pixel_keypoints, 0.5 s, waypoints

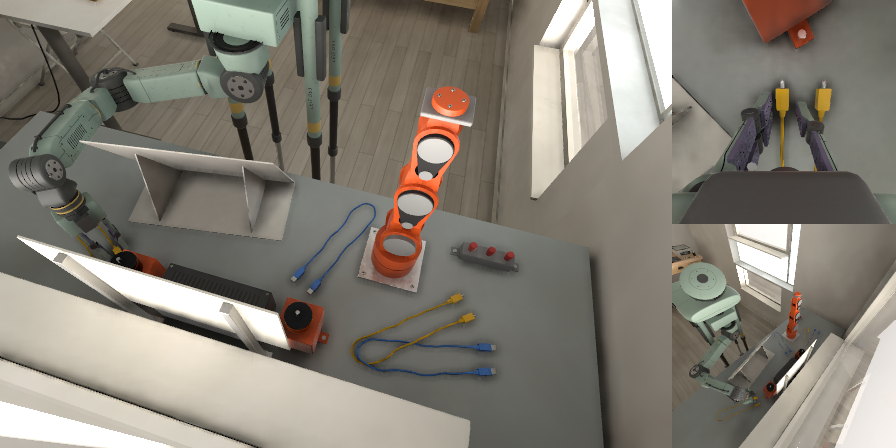R -565 55 924, 14 65 75, -70 60 -38, 30. Base. Camera 860, 3 -51 -86

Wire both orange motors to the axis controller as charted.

R245484500281527494272535506
